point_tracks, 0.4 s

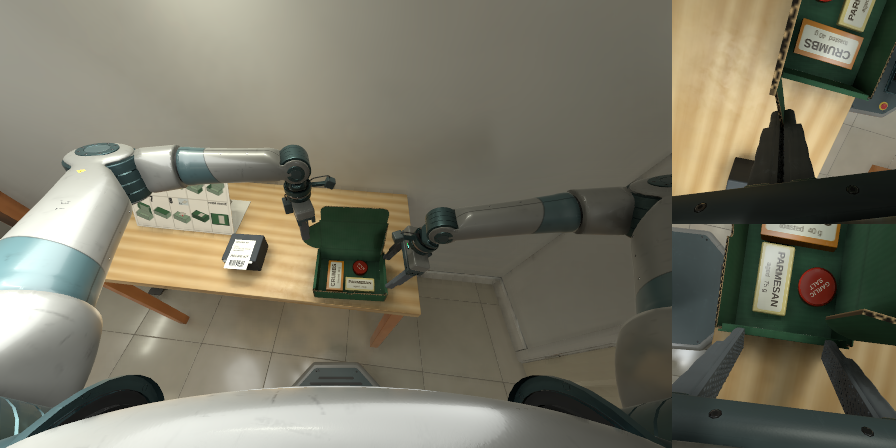R 173 151 729, -31 57 76, 6 -79 61, 90. L -98 34 711, -1 66 75, 35 70 -62, 2. Base. Head 0 52. Camera 1568, 0 -61 -79
0: (408.7, 252.2, 0.637)
1: (389.7, 285.8, 0.695)
2: (386.7, 254.7, 0.763)
10: (300.0, 206.7, 0.621)
11: (305.1, 236.4, 0.704)
12: (303.2, 231.2, 0.718)
base: (0.000, 0.000, 0.000)
head: (0.001, 0.907)

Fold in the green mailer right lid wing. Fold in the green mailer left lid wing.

0: (408.0, 253.6, 0.643)
1: (389.6, 286.8, 0.701)
2: (386.8, 255.9, 0.769)
10: (302.6, 209.9, 0.610)
11: (308.7, 239.1, 0.694)
12: (304.7, 235.4, 0.704)
head: (-0.001, 0.907)
